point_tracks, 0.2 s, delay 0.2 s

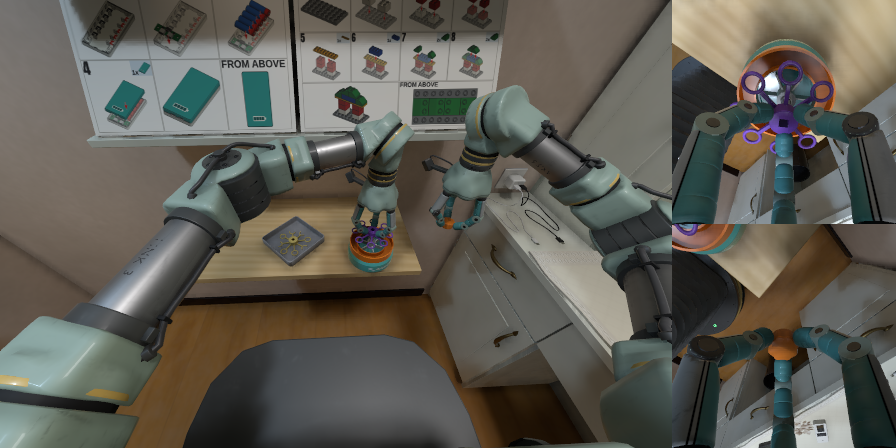R 272 -9 541, 1 72 69, 96 -19 19, 23, tips 0 -20 145, 16 9 145, -18 9 145. L 96 12 582, 0 71 70, 31 -67 68, 23, tips 0 19 145, 17 -10 146, -17 -9 145. Base. Head -3 44. Camera 532, 0 -72 -70
0: (467.9, 176.2, 0.458)
1: (440.0, 220.9, 0.537)
2: (455.5, 217.7, 0.545)
3: (0.000, -0.020, 0.145)
4: (0.016, 0.009, 0.145)
5: (-0.018, 0.009, 0.145)
10: (378.2, 189.9, 0.498)
11: (373.5, 222.1, 0.596)
12: (370.4, 233.3, 0.567)
13: (0.000, 0.019, 0.145)
14: (0.017, -0.010, 0.146)
15: (-0.017, -0.009, 0.145)
base: (0.000, 0.000, 0.000)
head: (-0.049, 0.769)

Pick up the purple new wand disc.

0: (467.9, 176.1, 0.458)
1: (442.7, 220.3, 0.538)
2: (452.9, 218.2, 0.543)
3: (-0.001, -0.007, 0.139)
4: (0.000, -0.001, 0.136)
5: (0.000, 0.000, 0.136)
10: (378.4, 191.1, 0.503)
11: (373.2, 224.8, 0.597)
12: (371.2, 232.0, 0.578)
13: (0.000, 0.011, 0.142)
14: (0.005, -0.003, 0.140)
15: (-0.006, -0.004, 0.140)
